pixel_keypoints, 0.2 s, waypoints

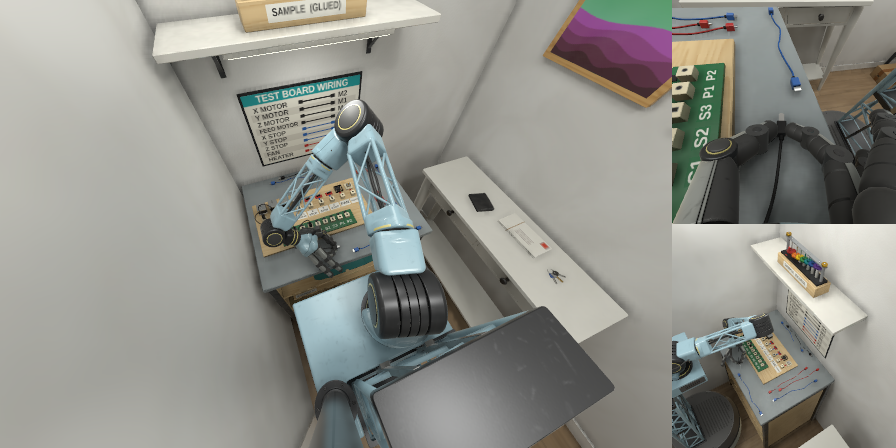R -15 102 976, 78 25 57, 13 83 -54, 8, tips 0 -20 176, 30 114 165, 0 11 177, -30 114 166. Base. Camera 899, 0 -54 -84

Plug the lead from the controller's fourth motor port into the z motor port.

R472521484495528482496532489t500514495i500492505m500482492r500492505
